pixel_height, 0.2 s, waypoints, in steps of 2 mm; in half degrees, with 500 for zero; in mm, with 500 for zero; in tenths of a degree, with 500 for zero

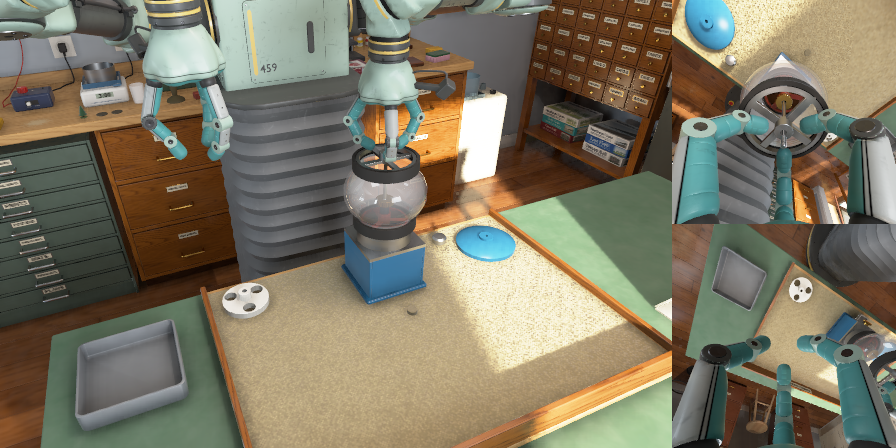R -186 256 593, 0 100 0, 92 0 38, 36, tips 0 -26 147, 22 13 147, -22 13 147. L 71 337 730, 0 100 1, 5 1 -100, 38, tips 0 27 133, 23 -13 133, -23 -13 132. Base. Camera 1393, -2 55 84, 100 3 0

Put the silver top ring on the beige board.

R199143568500500500501i500500500m500500500 L385157522500500500501t500500500i500500500m500500500 B500500500
